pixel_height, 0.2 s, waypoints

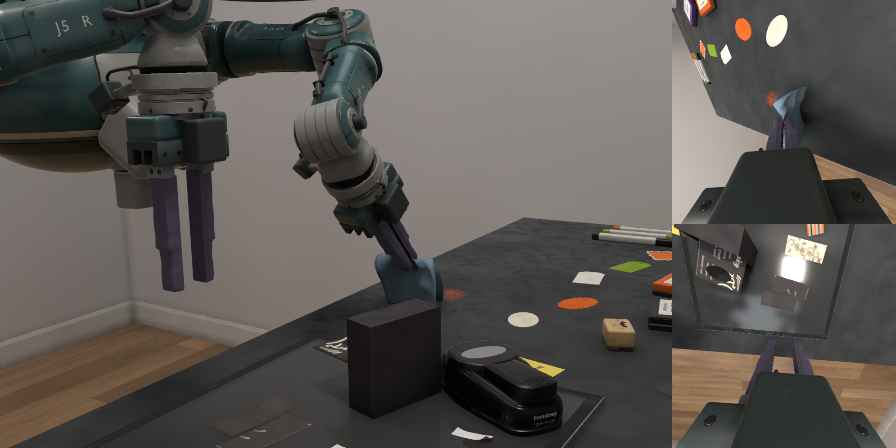R -136 166 635, -1 100 0, -58 0 -81, 24. L 79 227 903, 39 74 54, -51 67 -54, 3. Camera 300, -1 20 98, 100 3 0

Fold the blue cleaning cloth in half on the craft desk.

R187271134 L392270064498497498497
